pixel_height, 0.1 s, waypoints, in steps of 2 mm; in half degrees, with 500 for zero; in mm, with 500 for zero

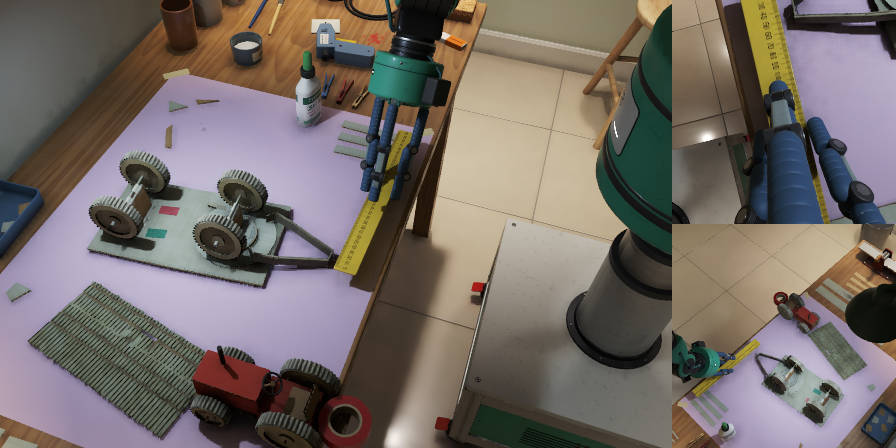R 70 705 672, -20 84 -51, -96 -27 -8, 40. Camera 1512, 0 76 65, 100 -1 0

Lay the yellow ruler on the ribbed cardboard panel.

R367169429500513500490
